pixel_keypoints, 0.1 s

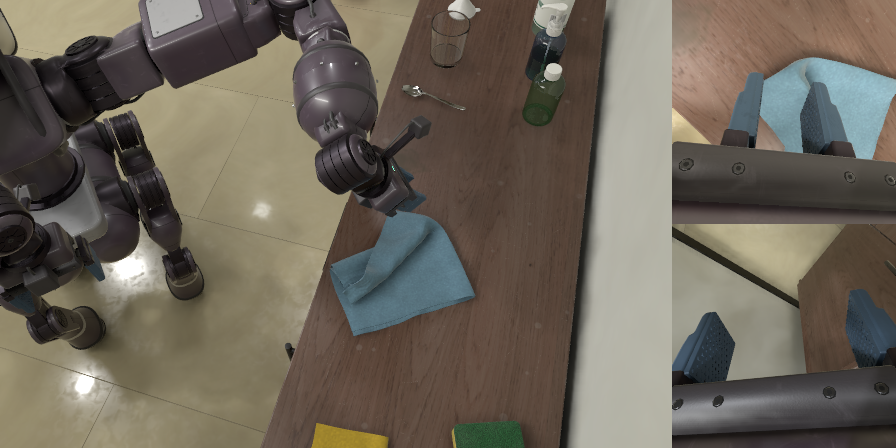R -401 86 832, 5 52 85, 88 -42 20, 94. L 117 -53 937, 60 18 78, 39 79 -48, 34. Camera 1691, -5 -52 -85

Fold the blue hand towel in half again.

R183526500 L528432531575477527557436530
